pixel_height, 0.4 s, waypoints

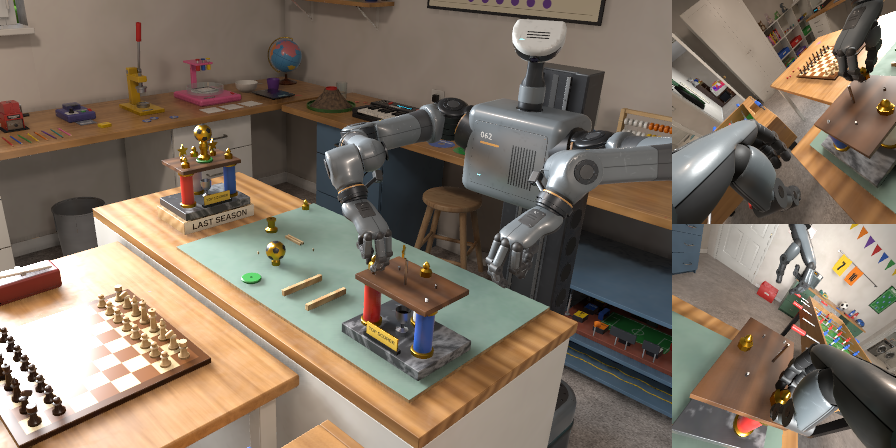R 96 613 1189, 3 100 -2, 49 -3 -87, 17, tips 17 29 123, 25 63 125, 6 61 124, -14 43 57. L 336 547 1020, 0 100 0, 89 0 47, 35, tips 17 -21 123, 26 -72 124, 6 -72 124, -13 -40 66. Base. Camera 799, 1 40 91, 100 -2 0

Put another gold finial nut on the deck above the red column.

R373264178501500499485t504524492i499485495m500490495r500500500 L510273252500500500499t500500500i500500501m500499500r500500500
